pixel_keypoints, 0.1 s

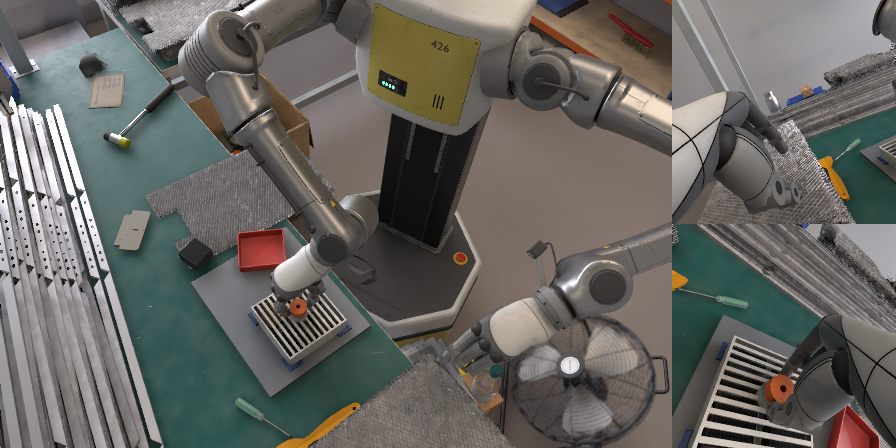R -72 158 1052, -3 57 82, -92 30 -24, 16, tips 15 28 134, 17 72 135, 7 48 68, -11 47 60. L 183 199 854, -54 54 64, 68 -16 71, 23, tips 14 -23 134, 16 -78 135, 7 -47 80, -11 -43 72. Base. Camera 1026, 2 -58 -82

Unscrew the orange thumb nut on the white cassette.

R459575501466618499456625502t501512497i501491498m500500501r500500500 L674640500624683502608698498t500500500i500500500m500500500r500500500 B500500500
